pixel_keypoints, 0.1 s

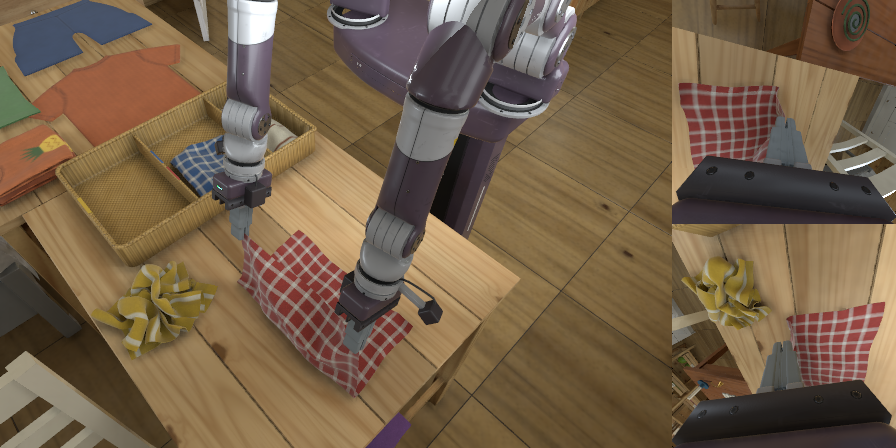R -181 12 857, -16 82 55, 68 -31 67, 1. L 30 186 723, -21 80 56, -68 29 -68, 2. Base. Camera 831, -1 -61 -79

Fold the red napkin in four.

R419419529411505524417501520 L548578536522667524532657529 B500500500
